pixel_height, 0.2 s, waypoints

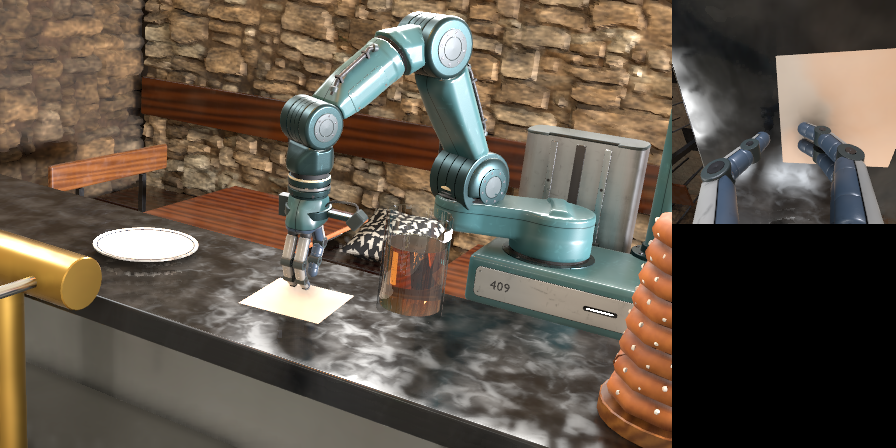R -8 417 1135, 4 99 10, -41 11 -91, 27, tips 0 -22 122, 10 20 123, -10 20 123. Camera 435, 2 28 96, 100 -9 0

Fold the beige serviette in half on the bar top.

R305273018500500500501t500499500i500500500m500500500
